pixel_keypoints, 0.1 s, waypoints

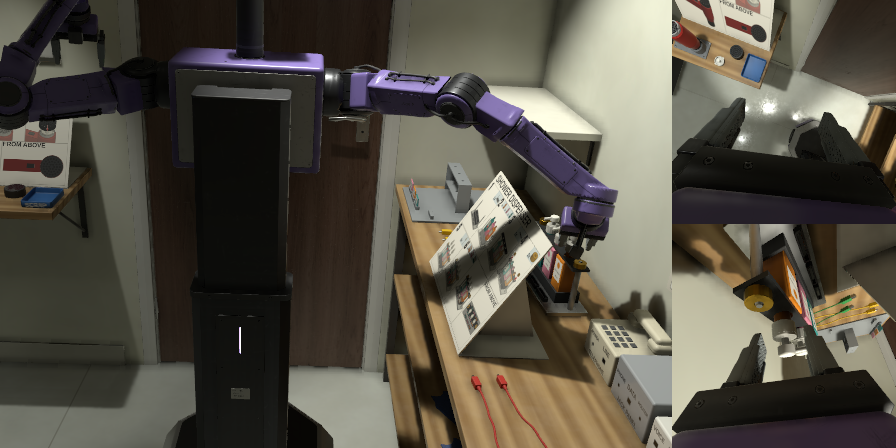R 551 40 1585, 12 42 90, -97 -15 20, 50. L -650 -418 1749, -20 64 74, 97 2 24, 94. Base. Camera 828, 5 -91 -41

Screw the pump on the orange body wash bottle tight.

R752464492756510490722508485 L241194500 B500500500
